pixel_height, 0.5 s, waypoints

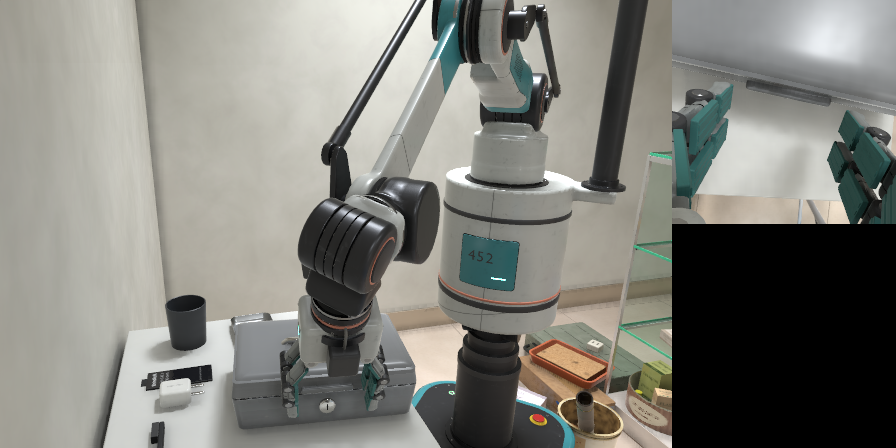R -4 390 551, -6 91 40, 99 0 15, 85. Camera 469, 0 30 95, 100 -1 0

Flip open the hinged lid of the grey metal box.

R330396067500500500471
